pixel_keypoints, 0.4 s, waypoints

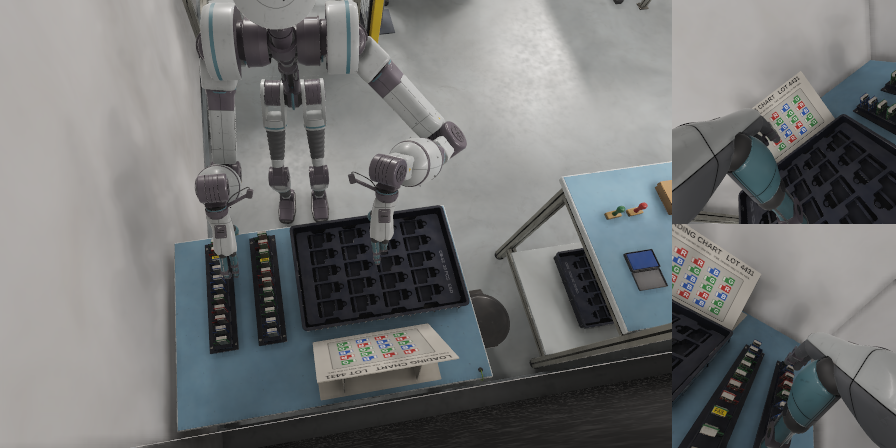R -327 91 1399, -2 40 92, 5 92 -40, 119, tips 21 -14 152, 30 130 154, 6 130 155. L 123 47 1355, -2 40 92, -5 -92 40, 85, tips 21 14 152, 22 -129 153, 8 -55 98. Base. Camera 1582, 2 -40 -92

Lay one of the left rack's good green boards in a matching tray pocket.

R390521498 L542498501536500500539543502t500498501i500509502m500500496 B500500500
